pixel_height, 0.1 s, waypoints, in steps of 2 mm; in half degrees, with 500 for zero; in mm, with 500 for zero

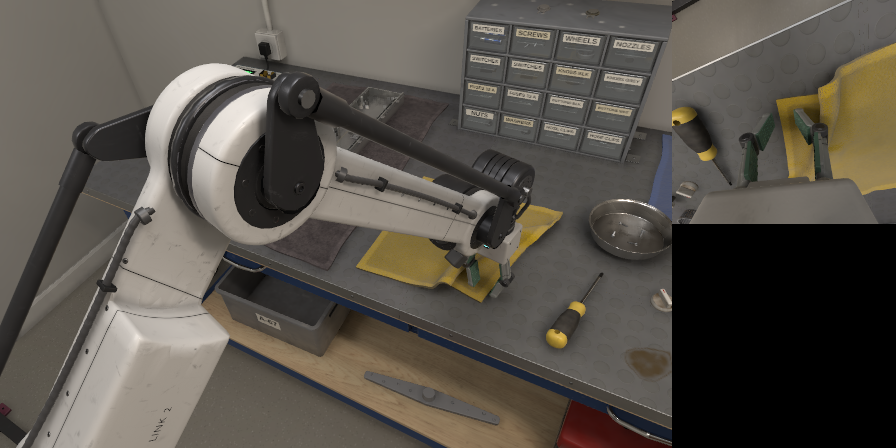R 194 744 581, 0 100 0, -75 0 66, 32. Camera 1671, -8 69 72, 99 11 0

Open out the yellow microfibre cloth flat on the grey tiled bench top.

R483288456500500500488
